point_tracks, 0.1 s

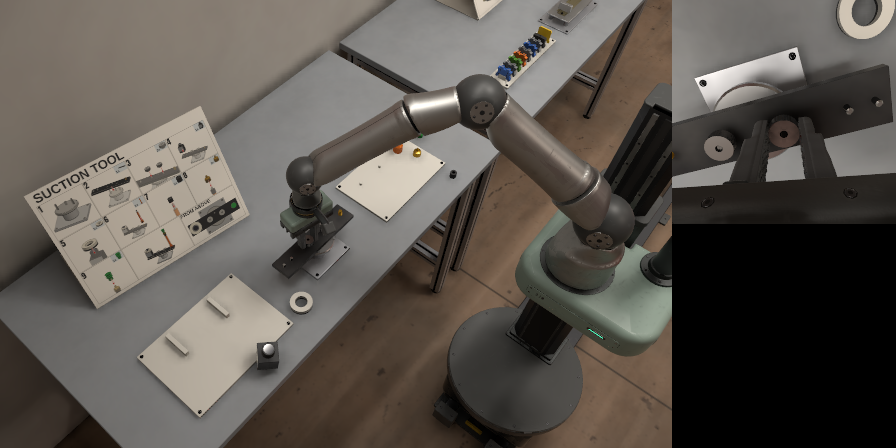R -64 35 1413, -1 59 81, -79 49 -37, 24. Base. Camera 1249, 1 -59 -81
0: (305.6, 206.1, 1.316)
1: (314.6, 233.2, 1.421)
2: (299.2, 242.9, 1.405)
base: (0.000, 0.000, 0.000)

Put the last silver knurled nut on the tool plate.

0: (305.5, 206.0, 1.318)
1: (314.3, 236.8, 1.417)
2: (299.5, 239.2, 1.412)
